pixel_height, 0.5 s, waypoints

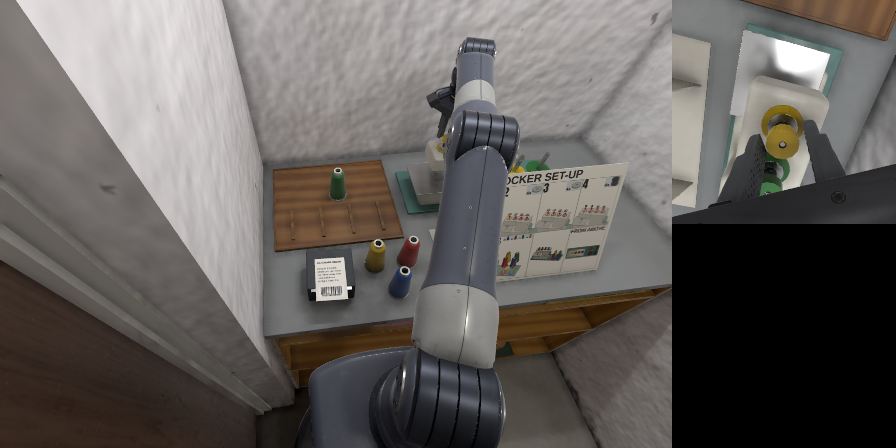R 307 595 725, 0 100 0, -62 0 78, 37. Base. Head -7 54. Camera 818, 0 81 59, 100 0 0

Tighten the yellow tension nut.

R446136223500382500500 B500500500 E500500
